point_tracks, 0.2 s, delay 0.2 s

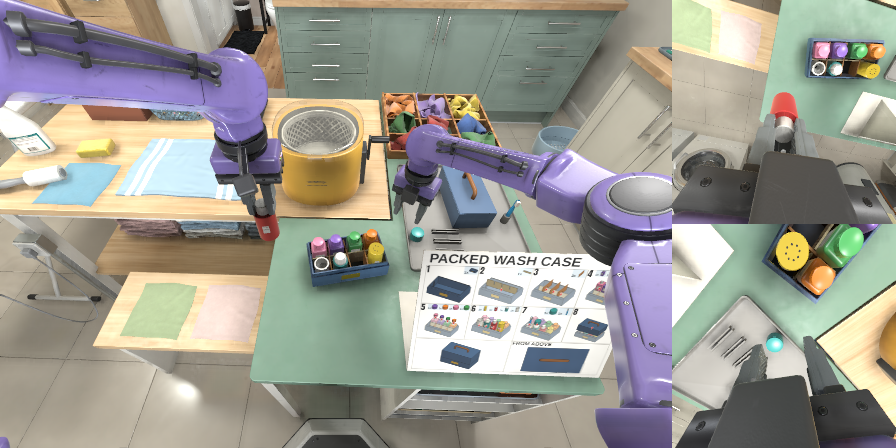R 183 -29 767, 0 62 79, -84 -43 33, 47. L -129 -33 529, 0 61 79, 100 -2 2, 23. Base. Head 0 52. Camera 739, 0 -62 -79
0: (417.7, 176.8, 0.672)
1: (419.7, 217.3, 0.755)
2: (395.4, 206.2, 0.778)
10: (244.7, 148.2, 0.434)
11: (273.2, 203.7, 0.529)
12: (248.5, 204.2, 0.528)
base: (0.000, 0.000, 0.000)
head: (0.000, 0.907)

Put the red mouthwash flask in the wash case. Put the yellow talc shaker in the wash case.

0: (425.5, 176.4, 0.690)
1: (424.3, 218.5, 0.768)
2: (404.8, 203.1, 0.800)
10: (283.5, 155.6, 0.464)
11: (297.7, 206.8, 0.559)
12: (286.8, 207.2, 0.559)
head: (0.002, 0.908)
